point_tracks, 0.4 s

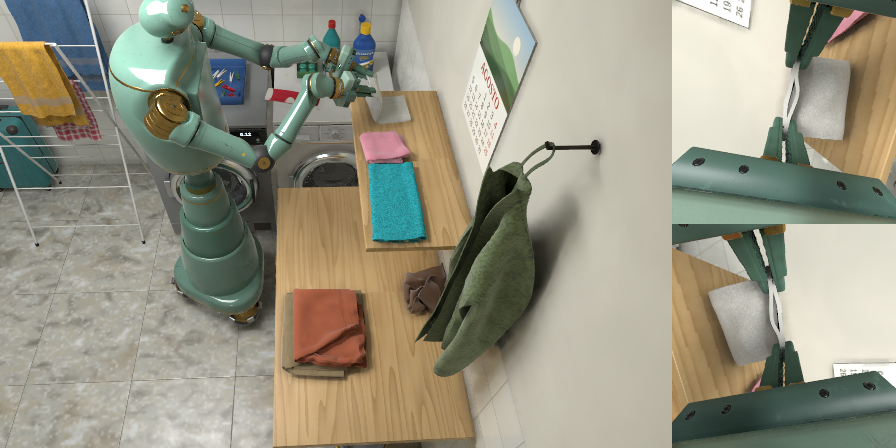R 118 -442 1697, 88 -3 47, 36 -62 -70, 4. L 114 -513 1750, 91 38 17, -37 54 76, 6. Base. Camera 2450, 3 -60 -80
0: (338.8, 87.7, 1.640)
1: (368.7, 94.1, 1.706)
2: (371.6, 88.2, 1.688)
10: (336.4, 59.5, 1.729)
11: (366.4, 77.5, 1.760)
12: (369.5, 71.7, 1.740)
base: (0.000, 0.000, 0.000)

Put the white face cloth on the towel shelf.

0: (343.5, 86.4, 1.634)
1: (371.8, 94.2, 1.706)
2: (374.7, 89.6, 1.693)
10: (339.9, 58.1, 1.725)
11: (368.3, 78.0, 1.763)
12: (372.2, 72.3, 1.743)
